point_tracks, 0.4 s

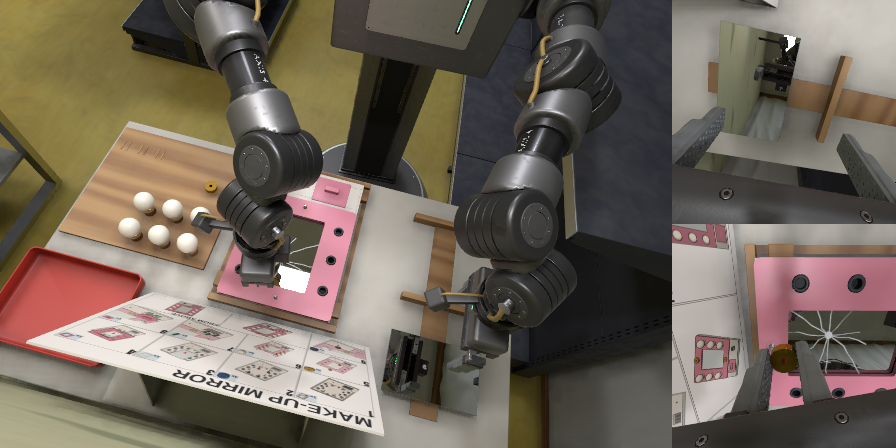R -125 81 697, -10 47 87, 1 -88 48, 24. L 198 166 641, -11 47 88, 27 -84 48, 110. Base. Camera 767, 10 -47 -88
0: (258.6, 239.7, 0.592)
1: (261.7, 282.3, 0.686)
2: (264.1, 258.3, 0.707)
10: (493.7, 305.7, 0.536)
11: (464.2, 290.1, 0.672)
12: (454.5, 368.7, 0.610)
base: (0.000, 0.000, 0.000)

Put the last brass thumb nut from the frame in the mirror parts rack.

0: (236.2, 210.6, 0.608)
1: (241.4, 249.3, 0.708)
2: (246.1, 239.5, 0.718)
10: (493.4, 305.4, 0.536)
11: (464.0, 289.9, 0.672)
12: (454.3, 368.6, 0.610)
